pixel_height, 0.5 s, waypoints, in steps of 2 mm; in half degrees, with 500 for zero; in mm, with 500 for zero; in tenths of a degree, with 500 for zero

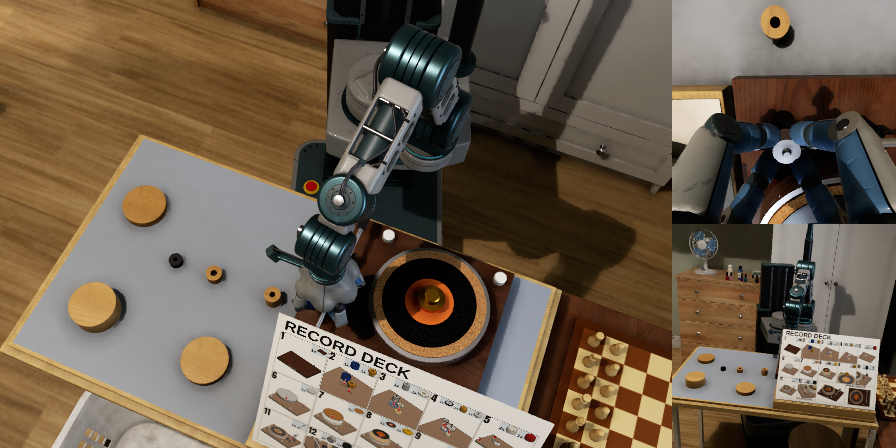R 2 1173 439, 2 100 5, 92 -4 38, 20, tips 0 -18 156, 21 0 157, 0 21 157, -18 0 156. Base. Camera 2053, 1 89 45, 100 -1 0

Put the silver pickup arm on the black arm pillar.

R327301435500500500485t500509496i475502486m500475485r515502493 B500500500
